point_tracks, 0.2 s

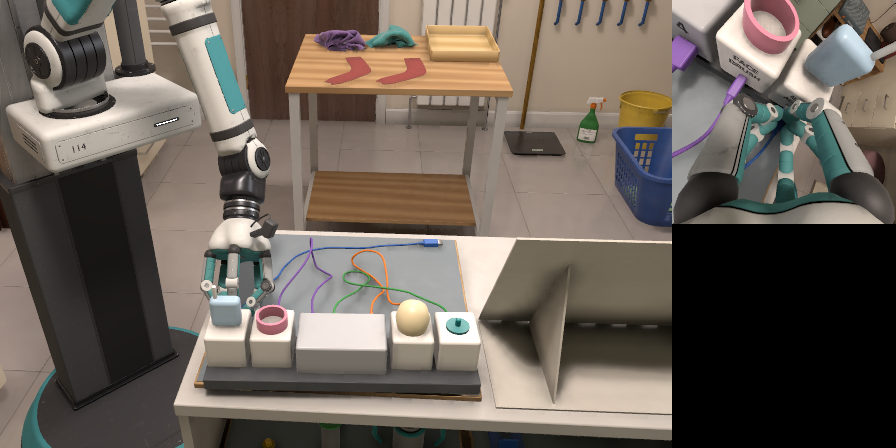R -157 140 1005, -1 97 -26, -94 7 32, 11, tips 0 -14 142, 10 -4 141, 6 9 141, -6 14 143, -13 -9 142. Base. Camera 1560, 0 -85 -53
0: (239.2, 237.7, 1.036)
1: (244.0, 311.6, 1.000)
2: (226.3, 312.1, 1.010)
3: (0.000, -0.014, 0.142)
4: (0.010, -0.004, 0.141)
5: (0.006, 0.009, 0.141)
6: (-0.006, 0.014, 0.143)
7: (-0.013, -0.009, 0.142)
base: (0.000, 0.000, 0.000)

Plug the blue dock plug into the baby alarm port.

0: (239.1, 238.8, 1.035)
1: (240.8, 312.9, 1.001)
2: (229.4, 313.2, 1.007)
4: (0.009, -0.003, 0.140)
5: (0.006, 0.007, 0.140)
6: (-0.005, 0.006, 0.139)
7: (-0.009, -0.003, 0.139)
